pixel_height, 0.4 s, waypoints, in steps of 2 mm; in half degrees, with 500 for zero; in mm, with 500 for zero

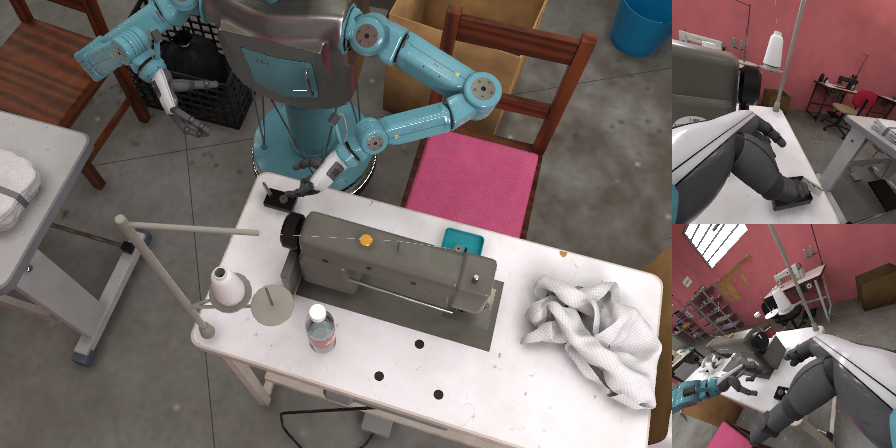R -328 1177 866, 92 40 -4, -13 22 -97, 96, tips 15 -12 123, 21 106 124, 4 106 125. L -141 1324 752, -81 56 19, 23 0 97, 40, tips 15 -9 125, 15 -84 126, 6 -43 74. Camera 2204, -2 90 43, 100 3 0

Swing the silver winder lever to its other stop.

done
